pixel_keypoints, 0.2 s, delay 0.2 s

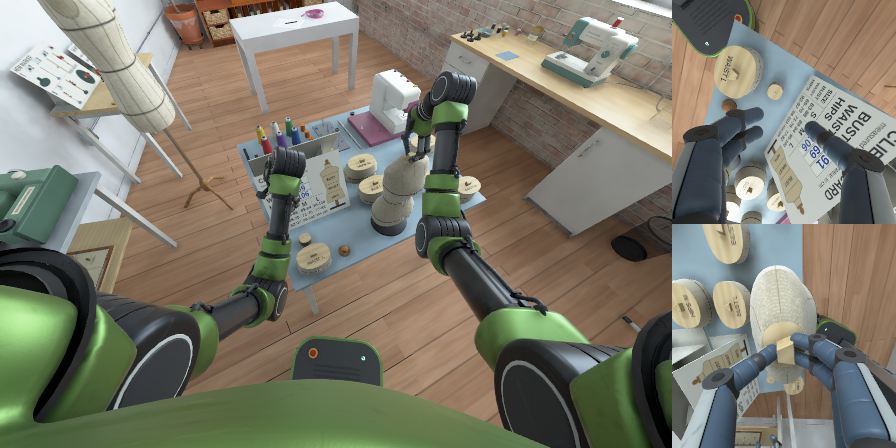R 247 -229 755, 3 59 81, 45 71 -53, 12, tips 0 -13 144, 12 15 146, -12 15 146. L -175 -75 793, 0 52 85, -76 -55 34, 45, tips 0 32 145, 12 -30 147, -12 -30 146. Base. Camera 926, 0 -53 -85

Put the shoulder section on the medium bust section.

R583344502569390508579402496t500489501i500510501m500510501 L441430500441458502456475498t500501500i500500500m500500500 B500500500
